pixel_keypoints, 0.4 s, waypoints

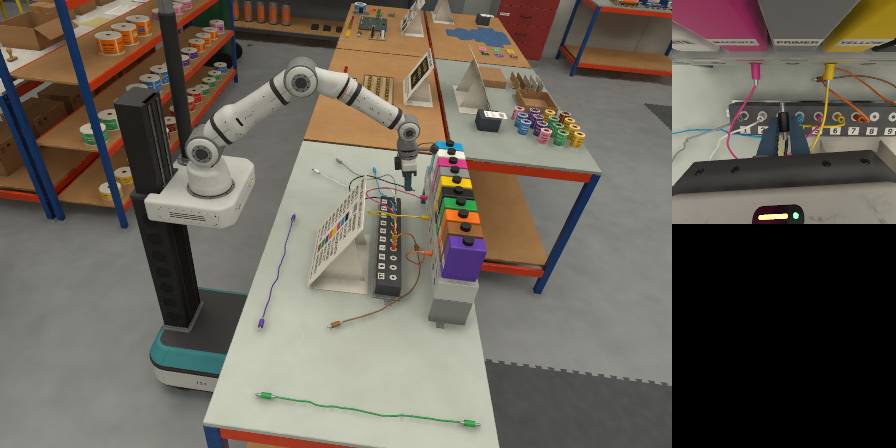R 253 -134 1586, 9 78 62, -2 62 -78, 13. Base. Camera 1066, 7 -78 -62

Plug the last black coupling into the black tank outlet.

R574438454579480451579486457 B500500500
